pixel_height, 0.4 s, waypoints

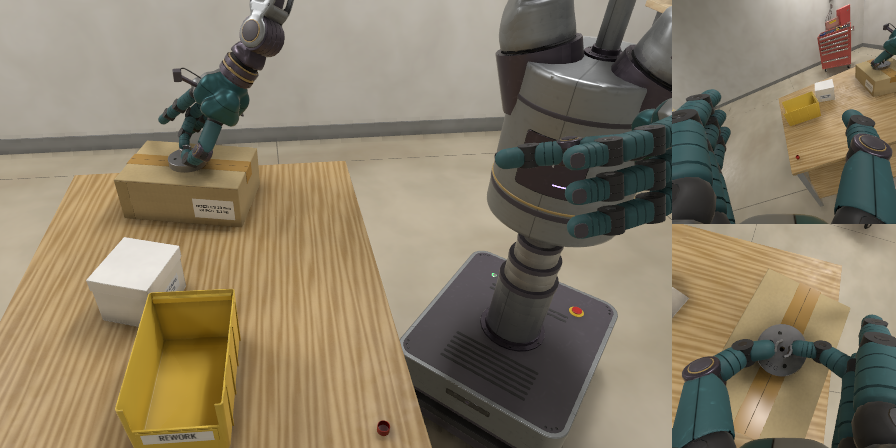R -365 625 1108, -60 79 -11, -32 -11 94, 23, tips 0 -28 207, 37 137 227, 0 23 211, -37 138 227. L 268 328 549, -98 18 -7, 0 36 93, 202, tips 0 120 232, 37 -117 234, 0 -117 234, -37 -117 234. Camera 767, 1 60 80, 100 -2 0

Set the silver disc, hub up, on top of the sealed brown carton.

R182151145500500500504t500499499i500501500m500502499r500502499 L545170439500500500500
